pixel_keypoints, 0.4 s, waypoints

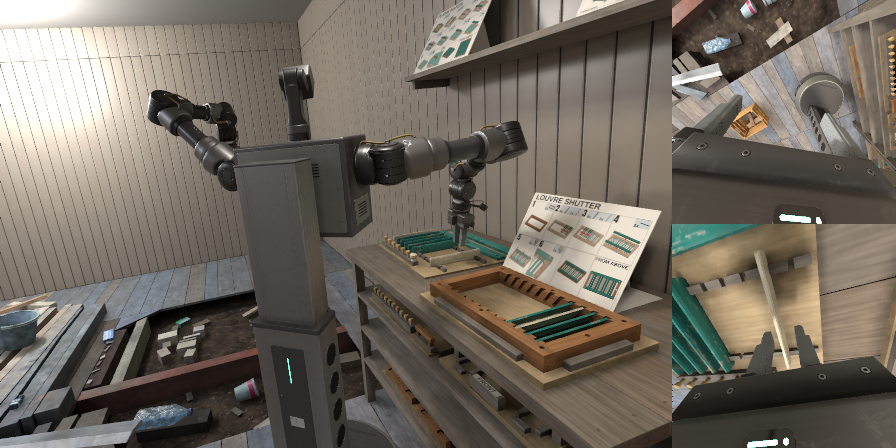R 474 66 1459, 6 93 35, 27 32 -91, 30. L -429 -176 1602, 11 97 24, 91 0 -41, 110. Base. Camera 560, -11 -97 -24

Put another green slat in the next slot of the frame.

R603470617601509604607513606 L394394500411435500386437500 B500500500
